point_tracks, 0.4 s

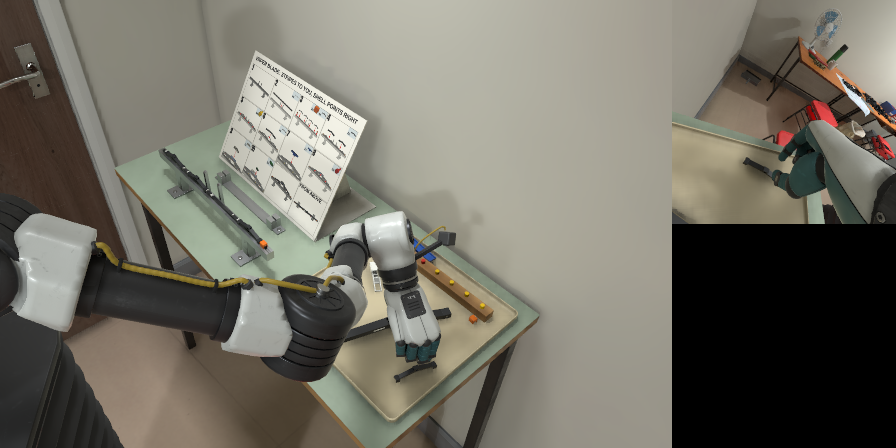R 143 224 995, 1 73 68, 38 63 -68, 6, tips 15 32 124, 16 61 126, 6 44 74, -10 41 66, -22 39 59. Base. Camera 916, 0 -73 -68
0: (423.3, 307.2, 0.913)
1: (413.2, 344.8, 1.004)
2: (420.2, 356.2, 0.986)
3: (0.015, 0.032, 0.124)
4: (0.016, 0.061, 0.126)
5: (0.006, 0.044, 0.074)
6: (-0.010, 0.041, 0.066)
7: (-0.022, 0.039, 0.059)
base: (0.000, 0.000, 0.000)

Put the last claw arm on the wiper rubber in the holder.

0: (421.9, 319.0, 0.935)
1: (411.7, 353.9, 1.027)
2: (419.5, 366.9, 1.007)
3: (0.015, 0.030, 0.124)
4: (0.015, 0.064, 0.126)
5: (0.006, 0.043, 0.073)
7: (-0.021, 0.039, 0.059)
